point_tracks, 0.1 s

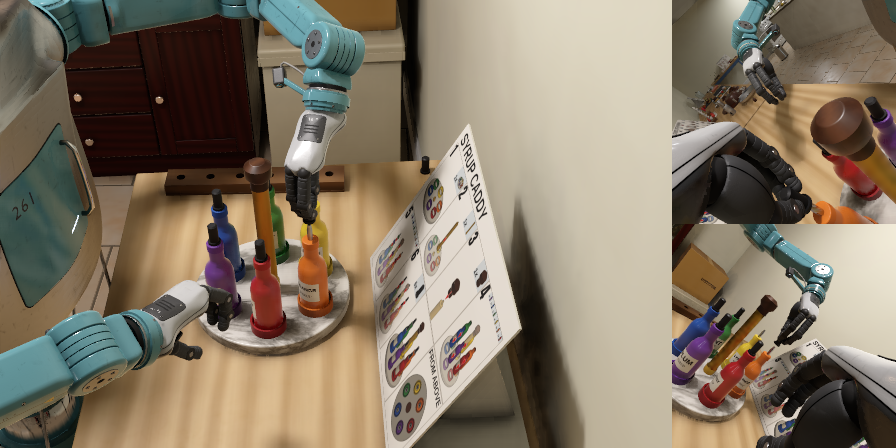R -164 140 1145, 27 48 83, 54 -79 29, 30, tips 15 24 124, 24 69 125, 6 69 125. L -39 -26 1299, 5 81 58, 29 -57 77, 5, tips 15 -36 123, 23 -56 125, 6 -55 125. Base. Camera 1026, -4 -77 -64
0: (164.1, 294.3, 1.045)
1: (193.0, 350.9, 1.137)
2: (216.2, 317.9, 1.152)
3: (0.015, 0.024, 0.124)
4: (0.024, 0.069, 0.125)
5: (0.006, 0.069, 0.125)
10: (301.8, 131.6, 1.229)
11: (310.2, 200.2, 1.308)
12: (304.8, 209.8, 1.289)
13: (0.015, -0.036, 0.123)
14: (0.023, -0.056, 0.125)
15: (0.006, -0.055, 0.125)
base: (0.000, 0.000, 0.000)

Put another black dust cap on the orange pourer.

0: (164.3, 294.3, 1.045)
1: (193.2, 350.9, 1.138)
2: (216.4, 317.9, 1.152)
10: (302.5, 131.7, 1.232)
11: (309.4, 202.3, 1.308)
12: (305.1, 209.7, 1.292)
13: (0.016, -0.046, 0.121)
14: (0.022, -0.050, 0.123)
15: (0.006, -0.051, 0.124)
